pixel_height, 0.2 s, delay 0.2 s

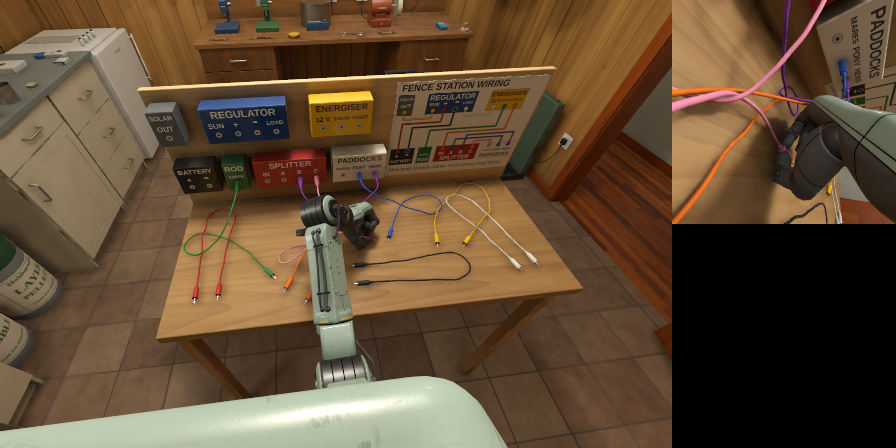R 90 680 551, 48 87 -13, 26 0 97, 0, tips 22 42 128, 24 69 130, 8 53 86, -14 49 76. Base. Head 83 48. Camera 682, 0 74 67, 100 0 0

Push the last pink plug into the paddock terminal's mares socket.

R366236016500500500501t500503499i500497499m500500494r500501495 B500500500
